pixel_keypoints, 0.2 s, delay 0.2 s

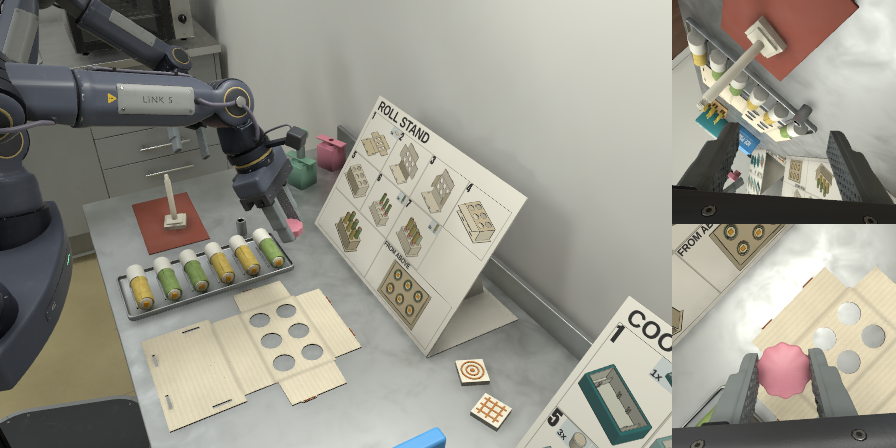R -73 4 951, 40 80 45, -24 56 -79, 36. L -317 -163 1290, 27 91 -31, 61 9 79, 66. Base. Camera 1610, -1 -82 -58

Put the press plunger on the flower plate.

R415401538452478535444505540 L355315519378390520354368509 B500500500
